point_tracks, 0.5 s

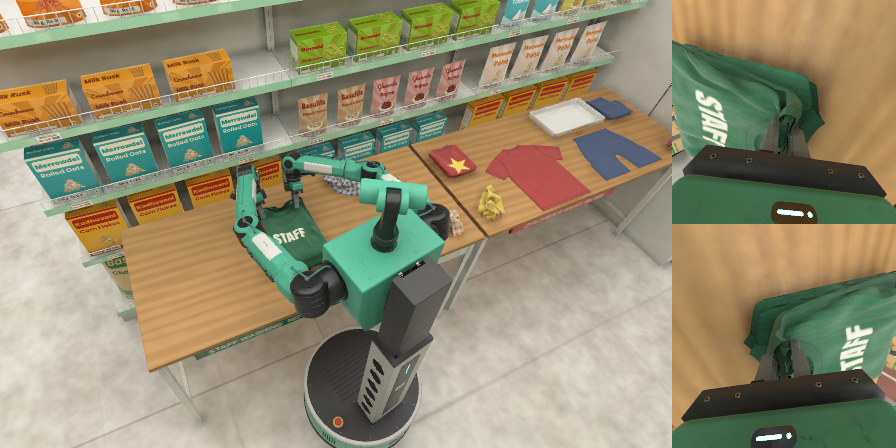R -186 -90 1982, 3 89 46, 41 41 -81, 20. L -332 -40 1934, 22 83 52, -41 -40 82, 13. Base. Camera 2359, 4 -63 -77
0: (292.7, 179.1, 1.927)
1: (293.2, 201.8, 1.999)
2: (296.1, 205.0, 1.966)
10: (252.7, 191.1, 1.872)
11: (260.3, 212.7, 1.948)
12: (262.3, 215.6, 1.920)
base: (0.000, 0.000, 0.000)

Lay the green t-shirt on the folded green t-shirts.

0: (291.1, 173.8, 1.921)
1: (290.8, 195.4, 2.003)
2: (294.8, 200.2, 1.960)
10: (251.0, 185.9, 1.867)
11: (257.6, 206.0, 1.957)
12: (261.0, 211.2, 1.913)
